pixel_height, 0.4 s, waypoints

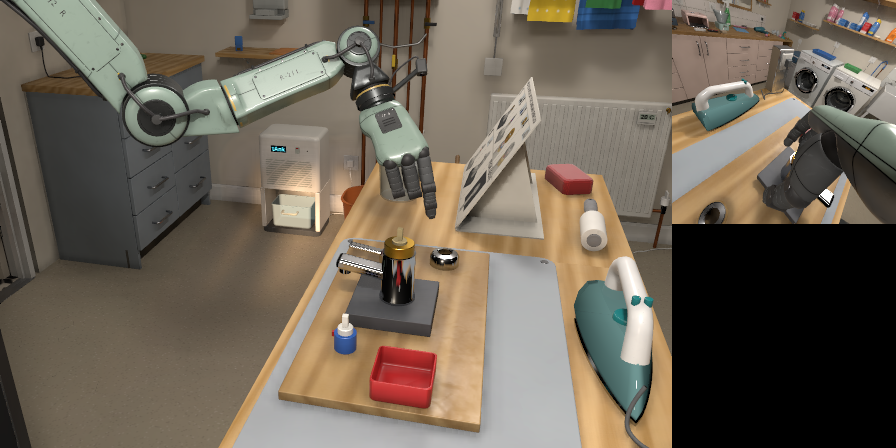R 143 407 990, 29 95 10, 18 5 -98, 51, tips 20 8 149, 20 103 150, 8 53 89, -13 49 79. Base. Camera 607, 0 42 91, 100 0 0

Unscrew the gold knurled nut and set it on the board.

R403201215492515531501t500500500i500501500m500500500r500500500 B500500500
